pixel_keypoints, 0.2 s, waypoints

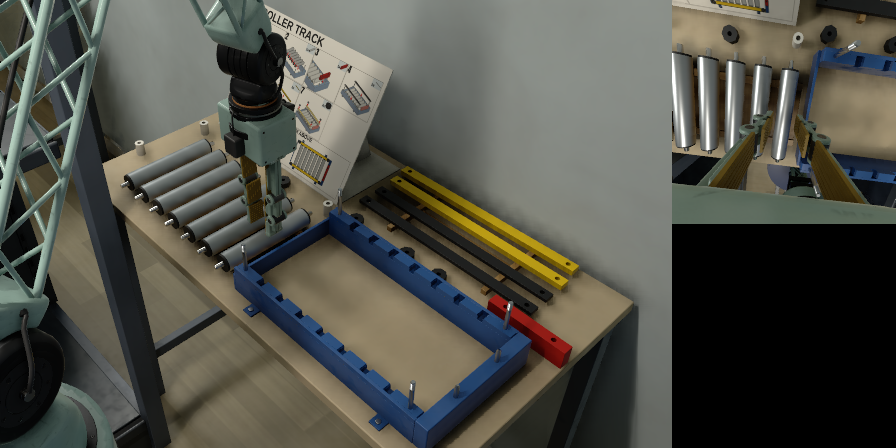R -136 -15 1409, -1 76 65, 68 48 -55, 43. Camera 990, 0 -76 -65

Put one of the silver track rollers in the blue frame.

R424419505
